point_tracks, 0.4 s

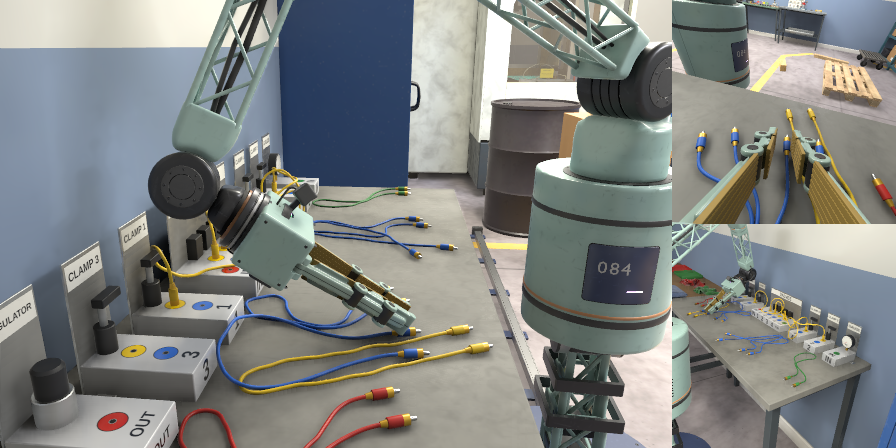R 83 126 781, 82 53 22, 6 31 -95, 25. Camera 1249, -1 -95 -31
0: (323.6, 268.0, 0.754)
1: (390.2, 303.5, 0.802)
2: (395.0, 317.9, 0.759)

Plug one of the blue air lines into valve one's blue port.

0: (321.4, 273.5, 0.757)
1: (387.8, 308.5, 0.805)
2: (392.6, 323.2, 0.762)
